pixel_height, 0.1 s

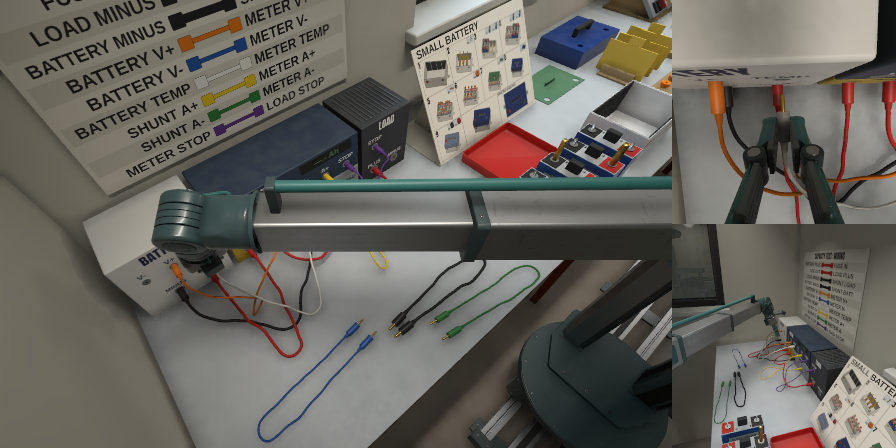R -278 581 356, -22 93 28, 78 0 62, 11. Base. Camera 700, -5 80 60, 100 6 0

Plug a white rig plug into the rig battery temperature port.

R206260126500500500489 B500500500
